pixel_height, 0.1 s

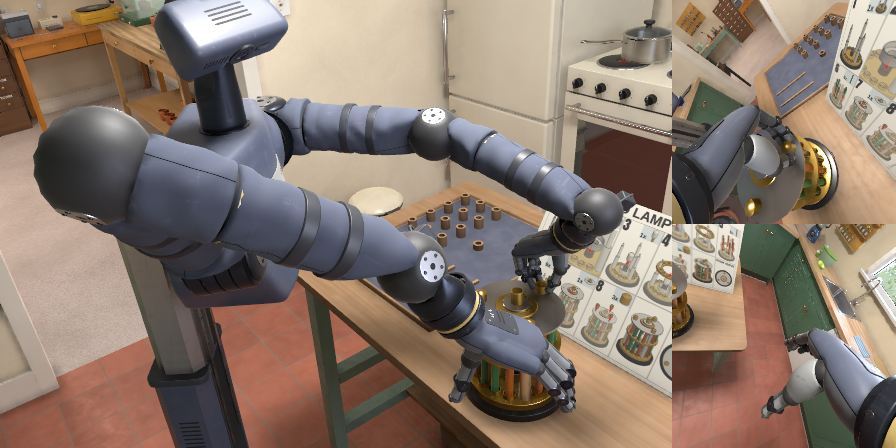R 142 552 541, 0 100 0, 100 0 -3, 96, tips 15 -12 123, 21 106 124, 4 106 125, -13 107 122, -28 104 102. L 298 687 926, 0 100 0, 56 0 -83, 13, tips 16 -30 124, 24 -58 125, 6 -59 125, -10 -40 59, -21 -40 54. Base. Camera 892, -5 49 87, 99 11 0

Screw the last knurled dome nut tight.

R506390340 L540282205500518500487t500486496i498506497m499508496r500499498l500500499 B500500500
